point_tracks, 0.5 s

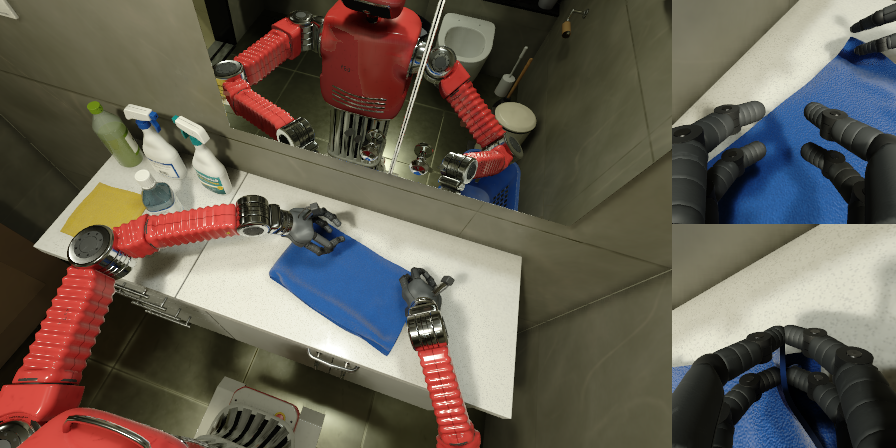R 222 144 922, 15 -31 94, 76 64 9, 0, tips 18 -4 147, 18 5 148, -18 8 145, -18 -8 145. L -5 27 899, 74 19 64, 20 86 -47, 29, tips 18 22 147, 18 -22 146, -18 -22 146, -18 22 146. Camera 922, 5 -49 -87
0: (421.5, 299.9, 0.809)
1: (415.0, 274.3, 0.921)
2: (420.5, 279.0, 0.923)
3: (0.018, -0.004, 0.147)
4: (0.018, 0.005, 0.148)
5: (-0.018, 0.008, 0.145)
6: (-0.018, -0.008, 0.145)
10: (295.5, 224.9, 0.822)
11: (334.8, 241.4, 0.887)
12: (331.2, 225.2, 0.910)
13: (0.018, 0.022, 0.147)
14: (0.018, -0.022, 0.146)
15: (-0.018, -0.022, 0.146)
16: (-0.018, 0.022, 0.146)

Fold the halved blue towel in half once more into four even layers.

0: (418.1, 300.8, 0.807)
1: (412.1, 275.1, 0.919)
2: (417.6, 279.8, 0.921)
3: (0.018, 0.022, 0.130)
4: (0.018, -0.033, 0.120)
5: (-0.018, -0.024, 0.125)
6: (-0.018, 0.023, 0.125)
10: (295.5, 224.9, 0.821)
11: (334.8, 241.6, 0.887)
12: (331.1, 225.1, 0.910)
13: (0.018, 0.023, 0.147)
14: (0.018, -0.023, 0.146)
15: (-0.018, -0.023, 0.146)
16: (-0.018, 0.023, 0.146)
